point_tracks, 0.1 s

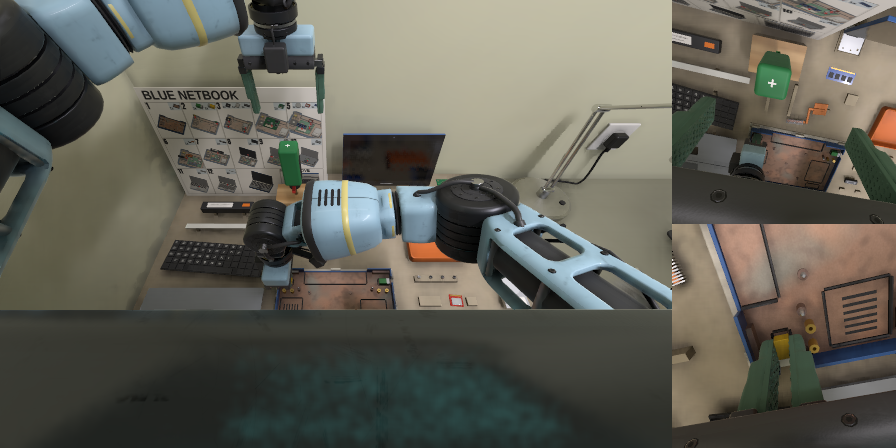R -113 126 607, 0 58 81, 0 81 -58, 11. L -90 -224 498, 0 58 81, 100 0 0, 110. Base. Head 0 54. Camera 1417, 0 -58 -81
0: (276.6, 252.2, 0.510)
1: (286.6, 271.7, 0.616)
2: (285.1, 284.1, 0.598)
10: (275.5, 29.1, 0.401)
11: (321.6, 104.1, 0.498)
12: (252.7, 104.2, 0.498)
base: (0.000, 0.000, 0.000)
head: (-0.001, 0.949)

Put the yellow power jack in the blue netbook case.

0: (277.2, 253.5, 0.514)
1: (286.6, 274.7, 0.617)
2: (285.7, 282.8, 0.606)
10: (275.5, 29.0, 0.400)
11: (321.6, 104.0, 0.498)
12: (252.7, 104.1, 0.498)
head: (-0.002, 0.949)
